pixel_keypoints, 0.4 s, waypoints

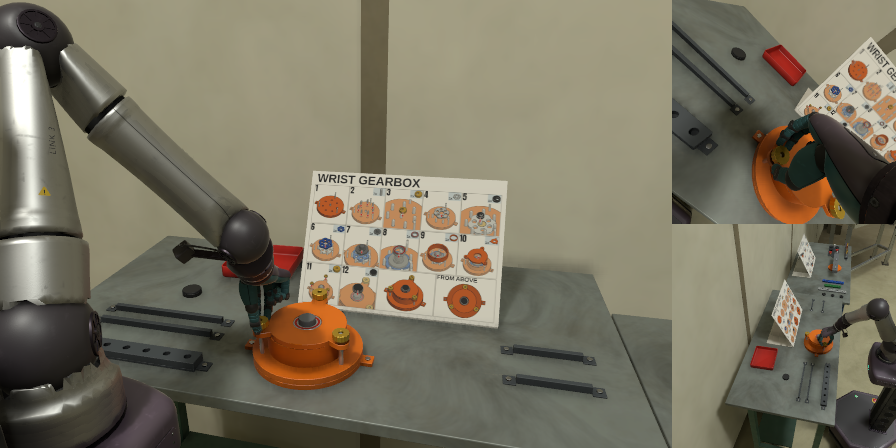R -135 170 933, 2 93 36, 8 -36 93, 27, tips 14 25 124, 24 67 125, 6 67 125, -10 40 61, -22 40 54. Base. Camera 586, -1 -93 -36

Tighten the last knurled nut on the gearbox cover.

R419549501433650506415633497t501499500i500502500m500502500r500500504l501499503 B500500500
